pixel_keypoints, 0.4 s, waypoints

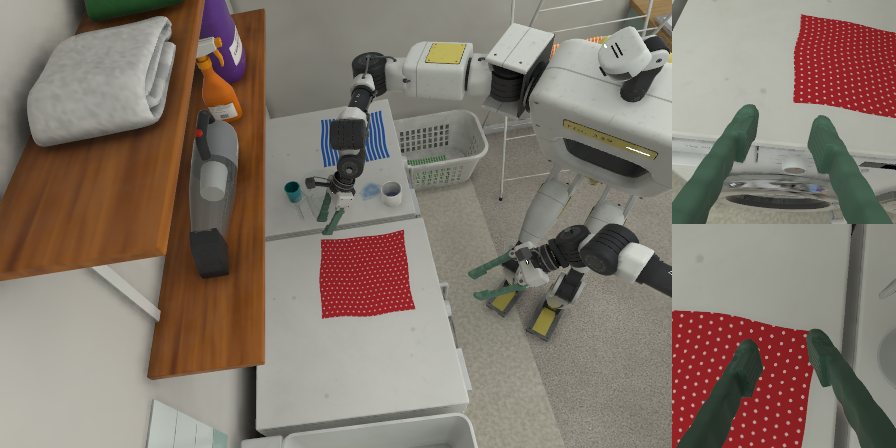R -32 1 1354, -30 68 66, -32 -73 61, 40. L 365 155 1126, -73 42 54, -5 -82 57, 44. Camera 1238, -14 -56 -82

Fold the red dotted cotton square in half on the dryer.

R489524480486571493484541495 L636535591596545584599576587
